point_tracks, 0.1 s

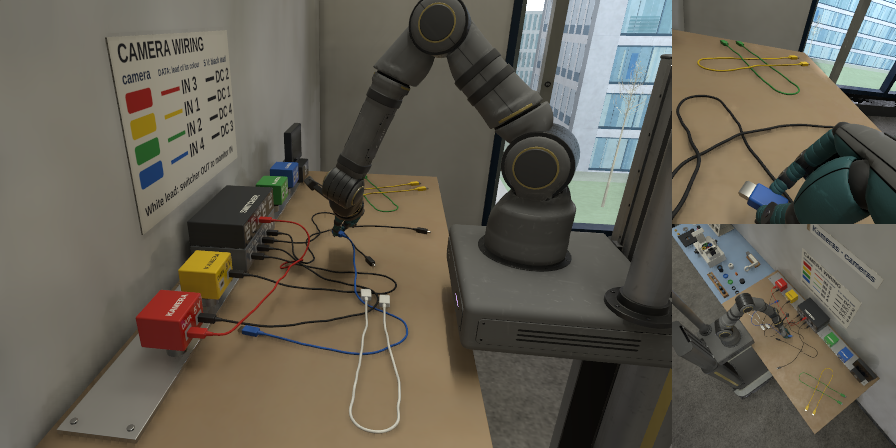R 9 14 1048, -37 65 66, 68 -29 67, 4, tips 12 27 105, 13 50 106, 6 38 53. Base. Camera 495, 1 -91 -41
0: (360.2, 192.7, 0.969)
1: (335.3, 230.9, 1.040)
2: (342.6, 227.7, 1.056)
3: (0.012, 0.027, 0.105)
4: (0.013, 0.050, 0.106)
5: (0.006, 0.038, 0.053)
base: (0.000, 0.000, 0.000)

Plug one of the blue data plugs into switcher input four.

0: (357.2, 181.3, 1.005)
1: (332.0, 219.9, 1.071)
2: (336.7, 217.1, 1.086)
3: (0.014, 0.048, 0.098)
4: (0.017, 0.030, 0.099)
